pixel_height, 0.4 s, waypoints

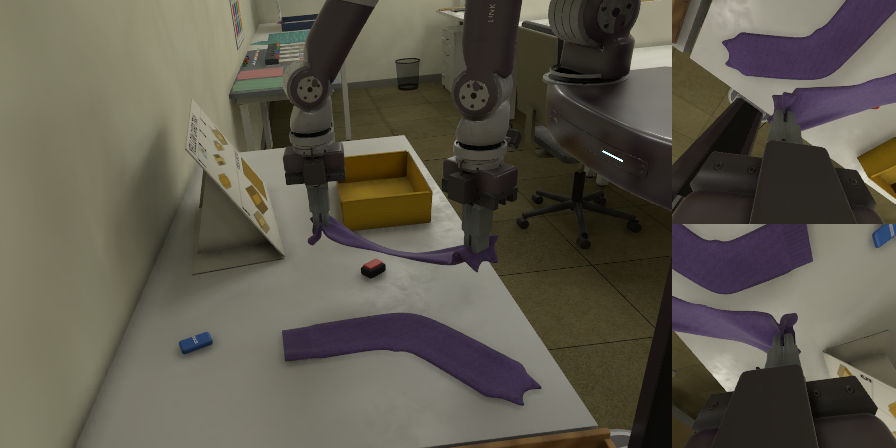R -58 392 809, 1 100 1, -100 1 0, 3. L 175 390 687, 0 100 0, -58 0 82, 4. Base. Camera 556, -4 45 89, 100 8 0

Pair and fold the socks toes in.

R320216164500500500497 L476240165500500500499 B502553500
